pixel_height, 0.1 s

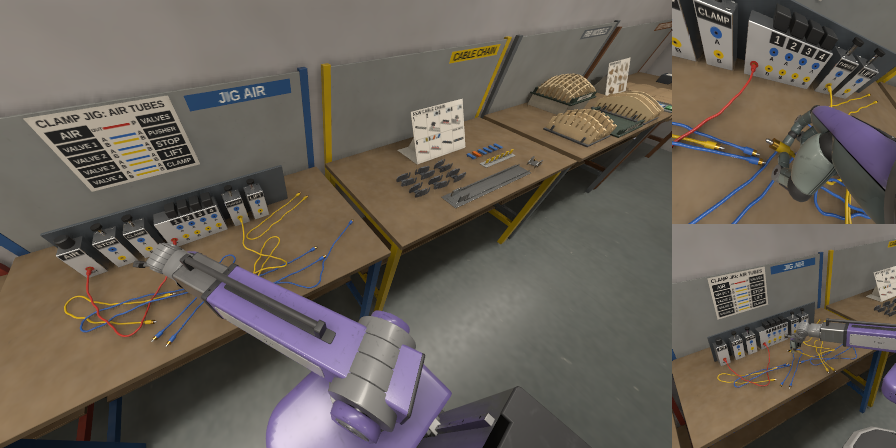R -502 734 441, -20 96 -18, -4 17 98, 0, tips 17 37 103, 20 59 104, 7 33 70, -8 29 64, -17 31 56. Base. Camera 838, 0 73 68, 100 0 0

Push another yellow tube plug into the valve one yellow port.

R190275103500500500500t503514490i503484488m500500500r500500498l501500501 B541527500
